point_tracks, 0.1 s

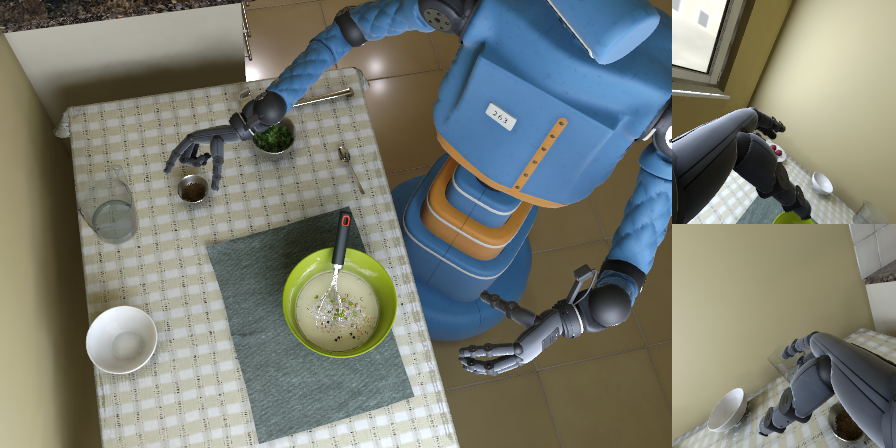R -309 -104 1585, -34 94 2, -94 -34 5, 61, tips 17 -7 124, 28 99 125, 6 44 75, -13 40 66. L 240 173 1248, -89 -17 42, 38 -78 49, 96, tips 17 13 122, 29 -106 124, 6 -107 125, -18 -107 121. Camera 1658, 8 -38 -92
0: (210.4, 122.2, 1.583)
1: (209.3, 181.1, 1.583)
2: (174.2, 168.4, 1.587)
3: (0.017, -0.007, 0.124)
4: (0.028, 0.099, 0.125)
5: (0.006, 0.044, 0.075)
6: (-0.013, 0.040, 0.066)
10: (548.4, 342.2, 1.198)
11: (486.3, 296.7, 1.277)
12: (466.7, 354.9, 1.220)
13: (0.017, 0.013, 0.122)
14: (0.029, -0.106, 0.124)
15: (0.006, -0.107, 0.125)
16: (-0.018, -0.107, 0.121)

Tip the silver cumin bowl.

0: (197.1, 126.7, 1.613)
1: (204.9, 184.2, 1.625)
2: (168.5, 176.4, 1.624)
10: (548.4, 342.1, 1.198)
11: (486.3, 296.6, 1.276)
12: (466.7, 354.8, 1.219)
